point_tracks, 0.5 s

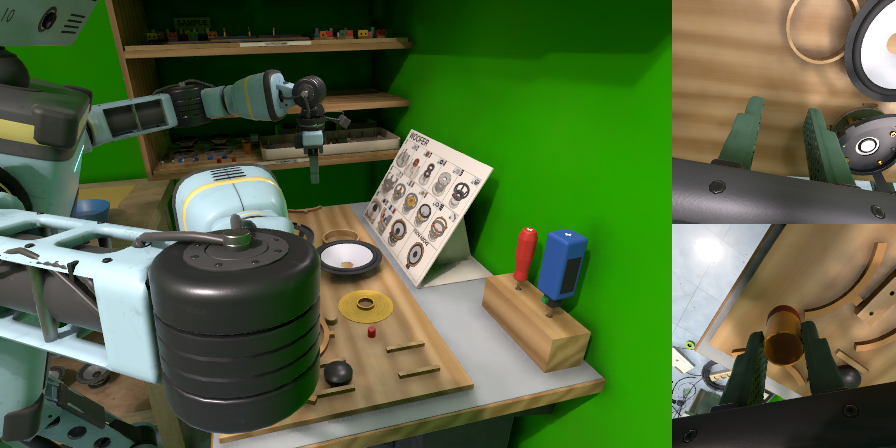R -146 155 610, 3 91 42, 46 -39 80, 28. L -55 -124 1025, 4 91 42, 8 42 -91, 34. Base. Camera 505, -3 -91 -42
0: (229.1, 255.7, 0.559)
1: (229.9, 333.2, 0.591)
2: (250.2, 314.6, 0.629)
10: (310.9, 128.5, 0.975)
11: (314.0, 178.4, 1.001)
12: (313.4, 172.1, 1.049)
base: (0.000, 0.000, 0.000)

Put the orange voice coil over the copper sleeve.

0: (244.9, 200.1, 0.643)
1: (244.7, 270.0, 0.675)
2: (260.7, 258.3, 0.711)
10: (310.9, 128.4, 0.975)
11: (314.1, 178.4, 1.001)
12: (313.4, 172.1, 1.050)
